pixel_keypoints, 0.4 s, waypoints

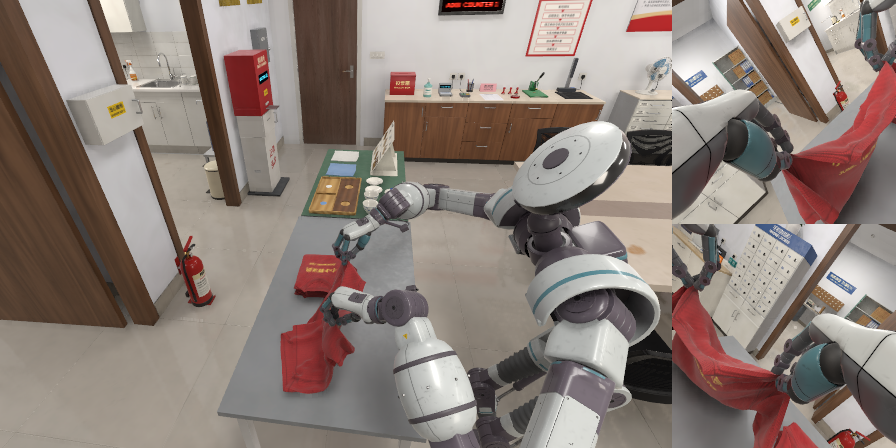R 34 119 1203, -32 85 41, -88 -10 -47, 0, tips 23 55 151, 36 67 154, 6 66 152. L 7 268 972, -29 68 67, 82 54 -19, 0, tips 22 -54 151, 31 -70 153, 6 -67 152. Base. Camera 1075, -2 -83 -55

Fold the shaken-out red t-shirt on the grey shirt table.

R519478463505524462500521462t502525488i493479490m500494497 L509578448494615455489609453t504474487i498518492m500506497 B500500500
